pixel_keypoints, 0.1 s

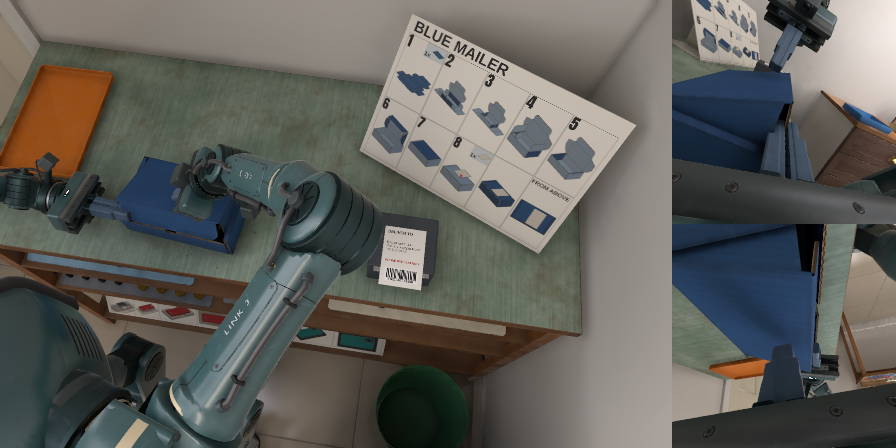R -278 -51 950, -59 15 79, -22 92 -33, 0. L -393 -21 992, 98 20 -8, -21 78 -58, 2. Base. Camera 984, 1 -40 -92

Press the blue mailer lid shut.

R372435500346448500343463500 L230463501288487502291477498 B500500500
